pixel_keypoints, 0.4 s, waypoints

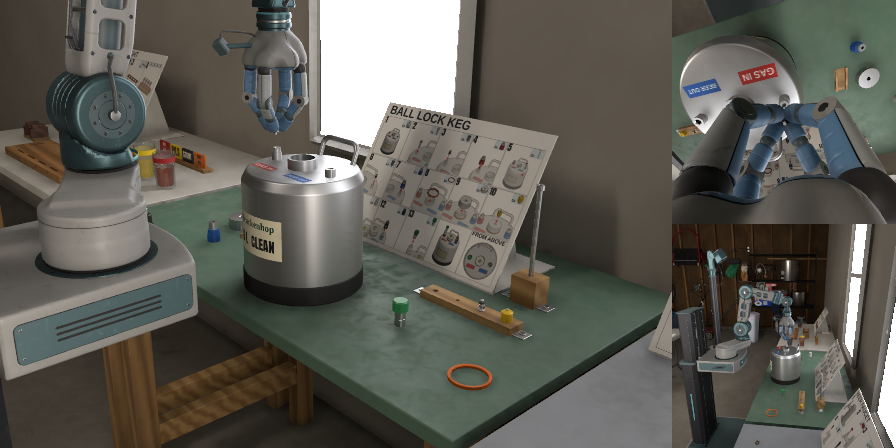R -107 -182 1295, -1 94 34, 31 -32 90, 6, tips 0 -12 157, 13 0 157, 0 13 157, -12 0 157. Base. Camera 554, 1 -94 -34

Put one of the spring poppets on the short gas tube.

R439247501439351503443348499t500508496i489500494m500487493r512500493
